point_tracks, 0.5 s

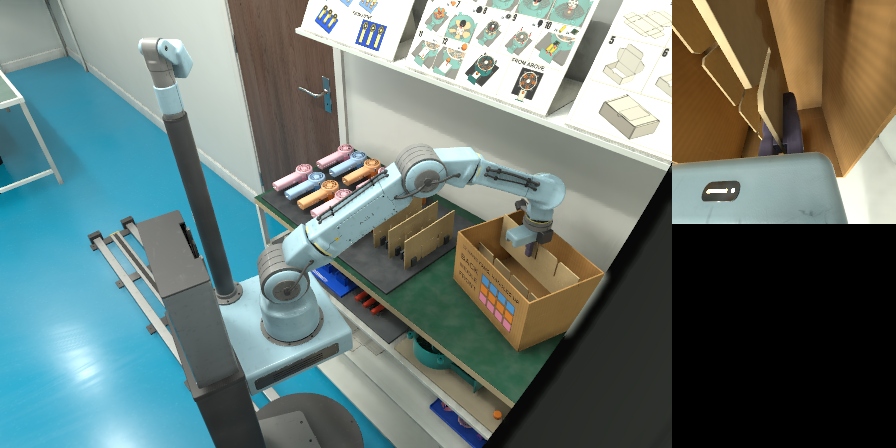R 513 71 1353, 7 78 62, 92 -29 26, 2. Base. Camera 1085, -7 -78 -63
0: (538.2, 213.8, 1.278)
1: (526.7, 251.1, 1.350)
2: (533.6, 248.6, 1.356)
base: (0.000, 0.000, 0.000)

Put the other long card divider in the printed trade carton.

0: (533.4, 235.2, 1.320)
1: (522.9, 270.1, 1.393)
2: (529.0, 267.7, 1.398)
